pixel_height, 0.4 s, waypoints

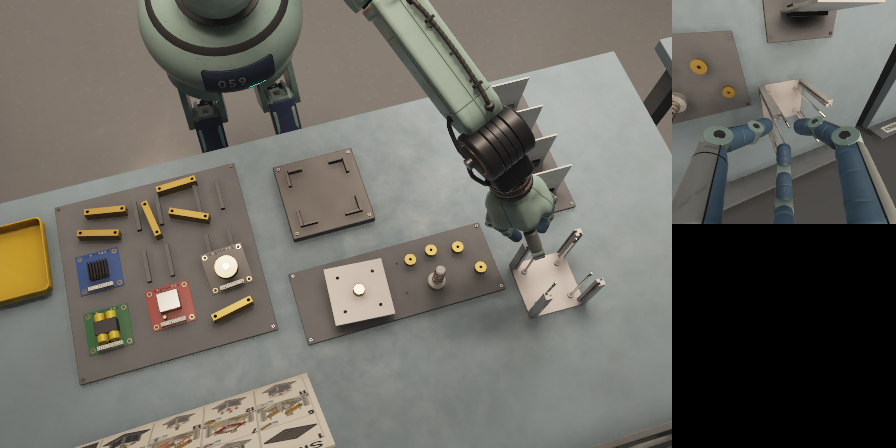R 304 1003 431, 40 91 -13, 86 -42 -29, 28, tips 0 -23 146, 19 11 146, -19 11 146. Base. Camera 1136, 0 91 41, 100 0 0

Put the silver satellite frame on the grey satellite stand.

R524247086499501499504t500499500i502501501m498501501 B500500500
